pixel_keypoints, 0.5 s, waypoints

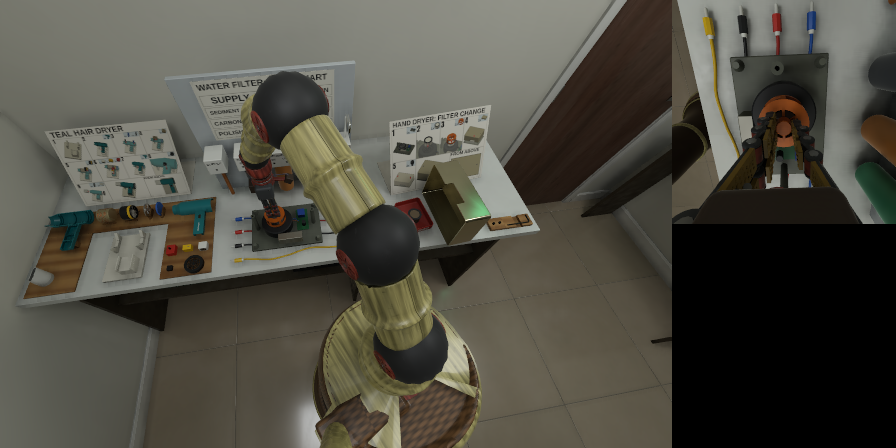R -227 -51 1040, 0 51 86, -15 -85 51, 20. Head -32 59. Camera 990, 0 -51 -86

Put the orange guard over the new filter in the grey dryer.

R431451512438484516438478506
